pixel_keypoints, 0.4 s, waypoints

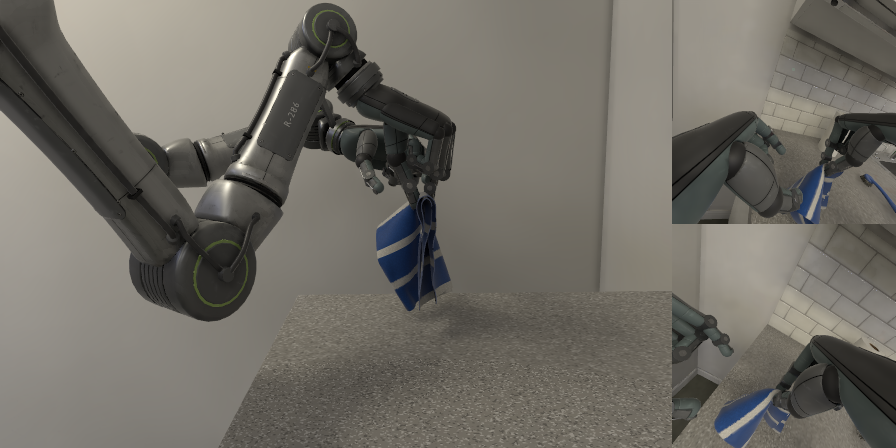R 121 -39 793, 11 95 29, 99 -7 -15, 0, tips 18 46 149, 20 63 150, 8 54 74, -12 51 66, -26 50 60. L 103 -69 899, 15 70 -70, -98 19 -2, 38, tips 18 -18 148, 18 -94 150, 7 -52 89, -12 -47 79, -25 -47 71. Camera 309, -5 -98 -20

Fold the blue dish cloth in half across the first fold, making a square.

R580328535587455529601452524t503529488i504472489m500500500r500500500l500500500 L539383526552447522582431529t500500500i500500500m500500500r500500500l500500500
